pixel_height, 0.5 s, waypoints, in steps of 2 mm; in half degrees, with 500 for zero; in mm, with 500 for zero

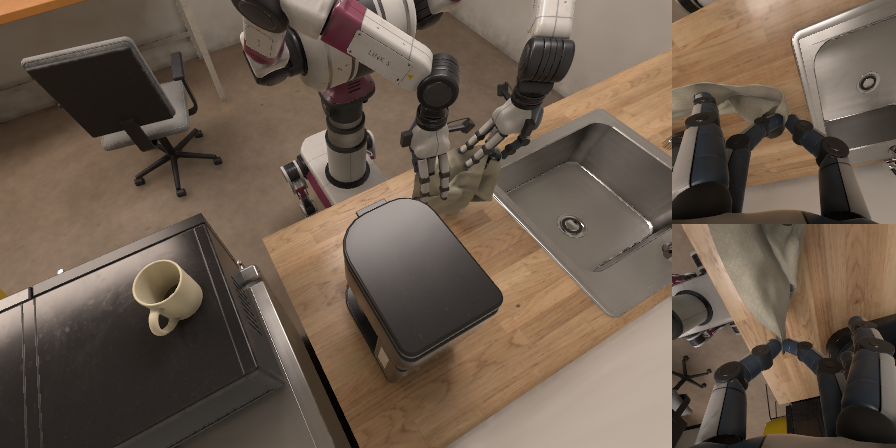R 164 627 509, 2 100 -4, 26 -4 -96, 0, tips 0 -12 145, 23 78 145, 0 5 146, -23 78 145. L 360 629 557, 1 100 -4, 100 -1 8, 0, tips 0 9 146, 23 -84 143, 0 -8 148, -23 -84 143. Camera 1723, -4 86 51, 100 5 0

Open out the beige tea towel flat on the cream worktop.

R436175578490485496500t500516492i500501500m500476486r500500500 L524141578490436501500t500481490i500495496m500528484r500495496
